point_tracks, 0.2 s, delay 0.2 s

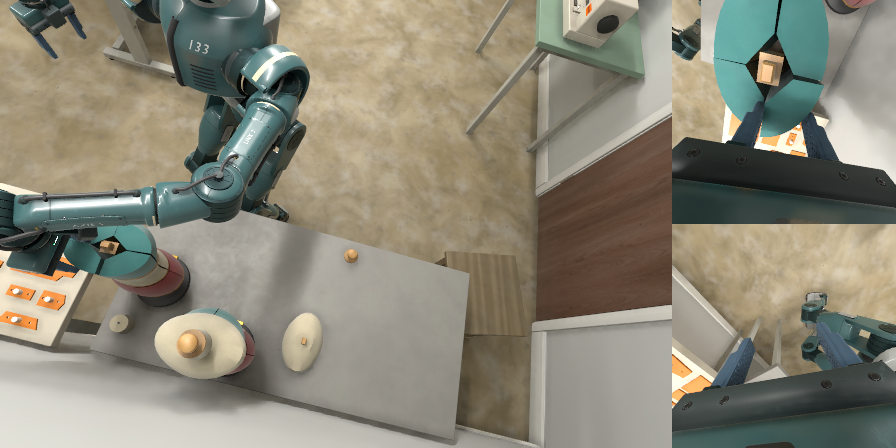R -693 -466 909, -15 34 93, 56 -75 36, 79. L -502 58 684, -13 33 93, -16 92 -35, 48. Base. Camera 1835, 15 -34 -93
0: (35.6, -1.7, 0.798)
1: (48.9, 52.9, 0.891)
2: (81.2, 31.3, 0.927)
10: (34.1, 234.3, 0.572)
11: (67.9, 270.0, 0.672)
12: (82.4, 236.4, 0.696)
base: (0.000, 0.000, 0.000)

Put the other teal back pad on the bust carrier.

0: (35.6, -1.7, 0.798)
1: (48.9, 52.8, 0.891)
2: (81.2, 31.2, 0.927)
10: (34.2, 234.3, 0.572)
11: (66.1, 274.3, 0.669)
12: (84.3, 232.4, 0.699)
